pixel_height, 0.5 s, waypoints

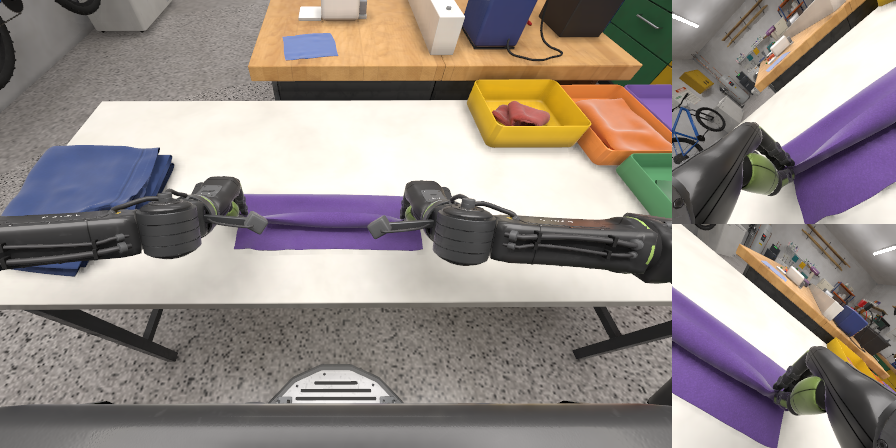R 146 466 341, 0 97 23, 1 -23 97, 0, tips 14 39 126, 22 51 126, 3 50 127, -13 47 121, -28 48 110. L -196 465 350, 0 97 24, -1 24 -97, 0, tips 15 -37 125, 21 -51 126, 4 -49 125, -13 -46 122, -27 -49 110. Base. Head 0 55. Camera 511, 0 82 57, 100 0 0

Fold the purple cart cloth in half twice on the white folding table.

R403223029499500500500t502520493i498490497m501494497r500500500l500500500 L240222029497500499500t502483494i499510496m500504498r500500500l500500500 B500500500 E498500
